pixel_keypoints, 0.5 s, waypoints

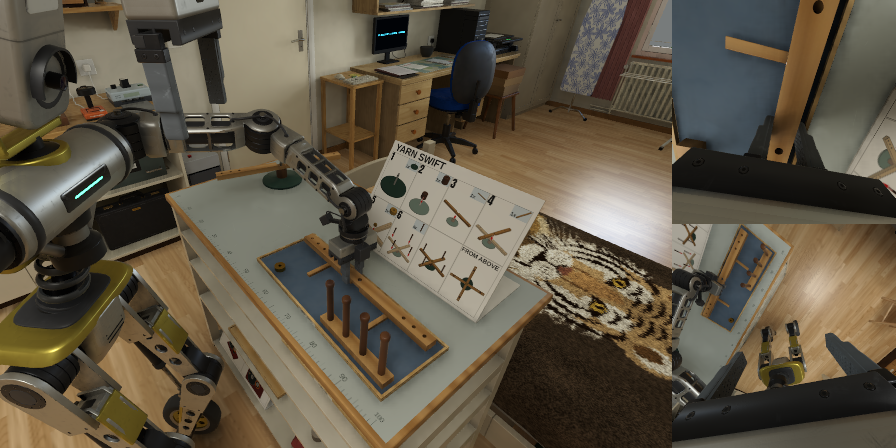R -154 -130 419, 0 82 57, -8 57 -82, 110. L 40 128 934, 0 83 56, 81 -33 49, 29. Base. Camera 661, 0 -82 -57

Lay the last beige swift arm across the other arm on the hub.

R336141500 L516495472519553467511557482 B500500500
